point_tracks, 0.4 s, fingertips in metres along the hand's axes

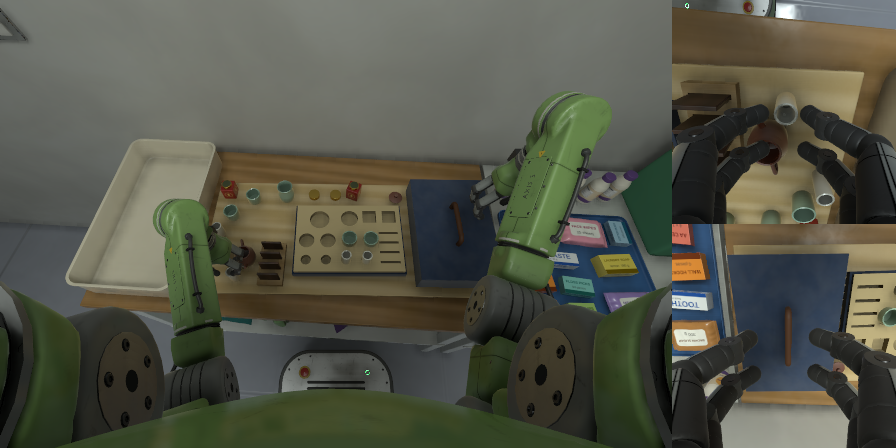R 351 -36 681, 0 47 88, -100 0 0, 43, tips 18 -30 147, 18 30 147, -18 30 147, -18 -30 147. L -288 109 797, 1 46 89, -100 0 1, 26, tips 19 21 147, 18 -21 147, -18 -21 146, -18 21 146. Base. Head 0 62. Camera 865, 0 -47 -88
0: (521.3, 174.2, 0.575)
1: (506.5, 207.0, 0.681)
2: (478.1, 207.0, 0.681)
3 thumb: (0.018, -0.030, 0.147)
4 index: (0.018, 0.030, 0.147)
5 middle: (-0.018, 0.030, 0.147)
6 ring: (-0.018, -0.030, 0.147)
10: (207.2, 246.6, 0.691)
11: (216.0, 264.8, 0.797)
12: (233.6, 264.7, 0.797)
13 thumb: (0.019, 0.021, 0.147)
14 index: (0.018, -0.021, 0.147)
15 middle: (-0.018, -0.021, 0.146)
16 ring: (-0.018, 0.021, 0.146)
base: (0.000, 0.000, 0.000)
head: (0.002, 1.083)

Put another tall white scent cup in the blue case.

0: (521.3, 174.1, 0.575)
1: (506.6, 207.0, 0.681)
2: (478.0, 206.9, 0.681)
4 index: (0.018, 0.030, 0.146)
5 middle: (-0.018, 0.030, 0.146)
10: (206.6, 246.9, 0.692)
11: (215.0, 265.1, 0.798)
12: (232.5, 265.1, 0.798)
16 ring: (-0.018, 0.021, 0.147)
